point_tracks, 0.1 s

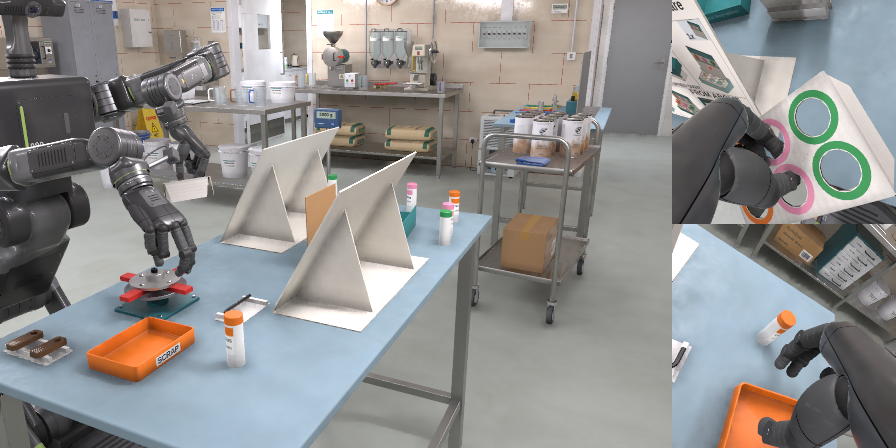R -289 70 1034, 0 95 30, 79 18 -58, 50, tips 15 14 124, 24 79 125, 7 79 125, -10 40 66, -21 39 59. L -362 -101 1427, -30 94 18, -90 -21 -38, 0, tips 15 -38 124, 16 -56 125, 6 -44 73, -10 -41 64, -21 -39 58. Base. Camera 1380, -1 -95 -30
0: (163.7, 196.4, 0.999)
1: (157.6, 258.4, 1.055)
2: (182.6, 267.1, 1.014)
3: (0.015, 0.014, 0.124)
4: (0.024, 0.079, 0.125)
5: (0.007, 0.079, 0.125)
6: (-0.010, 0.040, 0.066)
7: (-0.021, 0.039, 0.059)
10: (197.8, 133.5, 1.405)
11: (181.0, 180.4, 1.423)
12: (189.2, 182.3, 1.431)
13: (0.015, -0.038, 0.124)
14: (0.016, -0.056, 0.125)
15: (0.006, -0.044, 0.073)
16: (-0.010, -0.041, 0.064)
17: (-0.021, -0.039, 0.058)
base: (0.000, 0.000, 0.000)

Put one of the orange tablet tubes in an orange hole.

0: (164.0, 194.6, 1.002)
1: (157.9, 256.7, 1.058)
2: (182.8, 265.2, 1.017)
3: (0.015, 0.015, 0.124)
10: (198.1, 133.0, 1.408)
11: (181.2, 179.8, 1.426)
12: (189.5, 181.8, 1.434)
13: (0.015, -0.039, 0.124)
14: (0.016, -0.055, 0.126)
17: (-0.021, -0.039, 0.057)
base: (0.010, -0.012, 0.014)
